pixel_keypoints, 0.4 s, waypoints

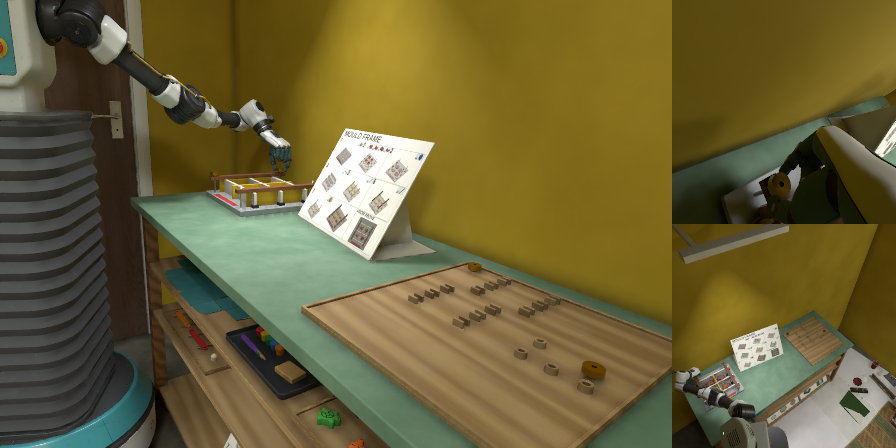R -208 -210 1640, -5 96 27, 94 13 -32, 14, tips 15 28 124, 14 68 126, 6 45 63, -10 43 56, -22 42 50. Base. Camera 1126, 5 -96 -27

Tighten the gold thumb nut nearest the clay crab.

R444366500438415492450415507t500494500i501504499m500500506r500498504l500498504 B500500500
